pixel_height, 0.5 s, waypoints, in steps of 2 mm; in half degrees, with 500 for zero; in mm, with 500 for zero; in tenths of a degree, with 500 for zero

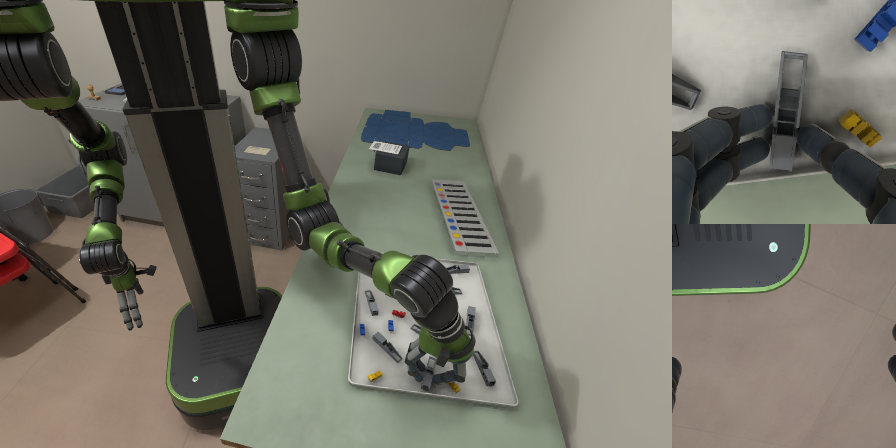R -552 824 639, 7 99 -13, 36 -15 -92, 126, tips 0 -75 146, 12 74 147, -12 74 147. L 203 633 344, -5 100 2, 91 5 -40, 16, tips 0 17 145, 12 -16 146, -12 -16 146. Base. Camera 1476, 2 62 79, 100 -3 0

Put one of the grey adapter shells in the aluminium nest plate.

R136305326t500500500i500500500m500500500 L428373422500500500484t500492498i500506499m500506499 B500500500
